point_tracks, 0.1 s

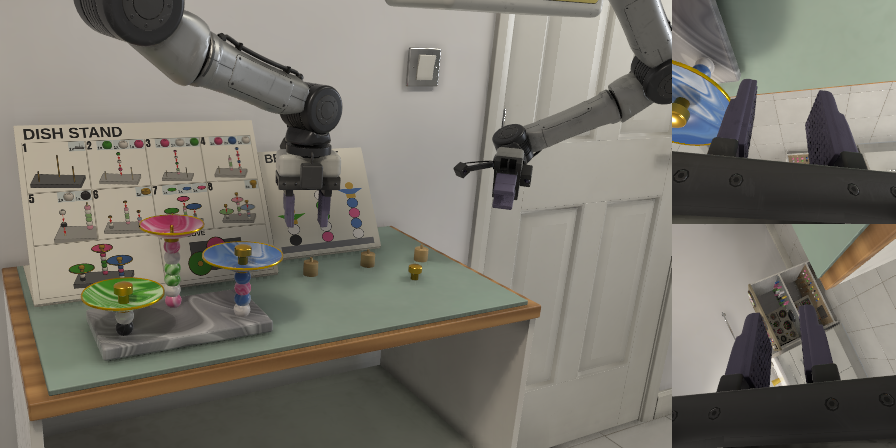R 333 -55 1386, -28 66 -70, 8 74 66, 26. L -47 -11 1102, -5 96 29, 98 0 19, 42. Base. Camera 1304, 5 -96 -29
0: (509.1, 159.8, 1.470)
1: (503.4, 186.6, 1.371)
2: (501.6, 204.3, 1.401)
10: (308.1, 140.8, 1.068)
11: (324.3, 215.9, 1.108)
12: (285.6, 216.0, 1.097)
base: (0.000, 0.000, 0.000)

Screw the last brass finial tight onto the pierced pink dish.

0: (509.3, 159.8, 1.470)
1: (503.6, 186.7, 1.371)
2: (501.8, 204.3, 1.401)
10: (334.4, 150.7, 1.107)
11: (348.8, 222.6, 1.149)
12: (312.2, 223.4, 1.134)
